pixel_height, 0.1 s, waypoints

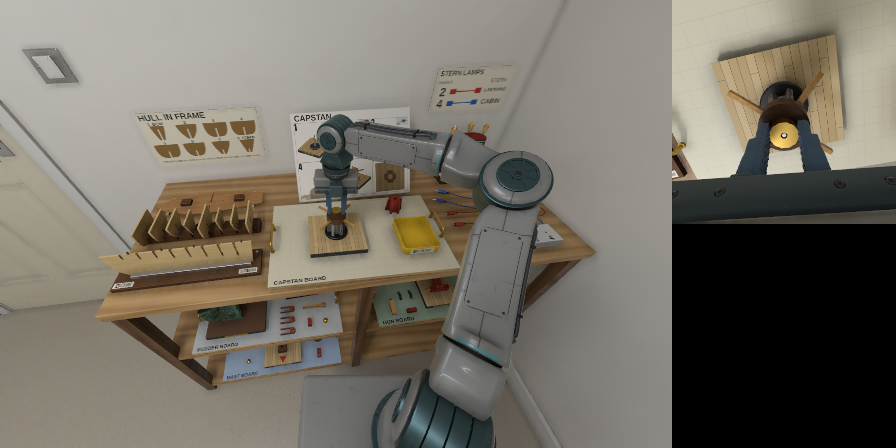R 1 489 550, 0 100 0, 100 0 -1, 27. Camera 614, 0 71 71, 100 0 0

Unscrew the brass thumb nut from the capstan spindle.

R335208127500485500511
